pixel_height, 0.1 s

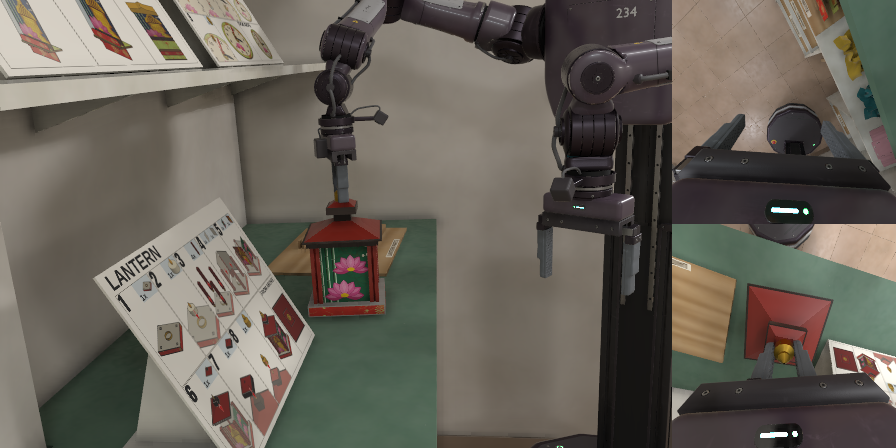R -7 252 1224, 0 100 0, 20 0 -98, 27. L 335 319 860, 0 100 0, -68 0 73, 110. Base. Camera 479, -2 25 97, 100 7 0

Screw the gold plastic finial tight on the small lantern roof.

R340194227500500500511 L584275160500500500500 B500500500
